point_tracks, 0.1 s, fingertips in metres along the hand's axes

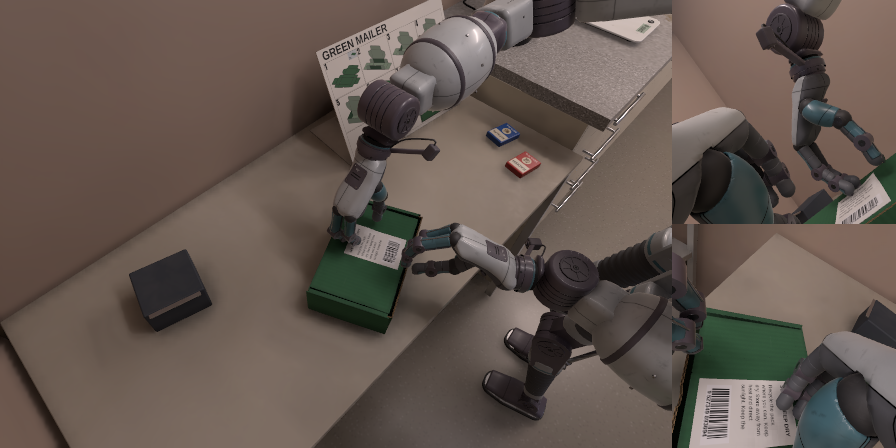R 60 3 893, 18 51 84, -73 64 -23, 47, tips 22 25 153, 30 92 155, 6 92 155. L 149 69 804, -81 28 52, 56 65 51, 18, tips 21 -39 153, 30 -77 154, 6 -77 155. Base. Camera 1628, 0 -59 -81
0: (355.9, 191.1, 0.793)
1: (375.4, 214.0, 0.901)
2: (352.3, 234.7, 0.886)
3 thumb: (0.022, 0.025, 0.153)
4 index: (0.030, 0.092, 0.155)
5 middle: (0.006, 0.092, 0.155)
10: (477.9, 243.4, 0.742)
11: (419.6, 266.1, 0.814)
12: (410.2, 253.7, 0.794)
13 thumb: (0.021, -0.039, 0.153)
14 index: (0.030, -0.077, 0.154)
15 middle: (0.006, -0.077, 0.155)
base: (0.000, 0.000, 0.000)

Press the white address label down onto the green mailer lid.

0: (354.2, 193.1, 0.800)
1: (375.4, 214.5, 0.908)
2: (351.2, 236.4, 0.893)
5 middle: (0.005, 0.099, 0.157)
10: (448.4, 243.7, 0.738)
11: (396.7, 271.6, 0.812)
12: (385.0, 260.0, 0.795)
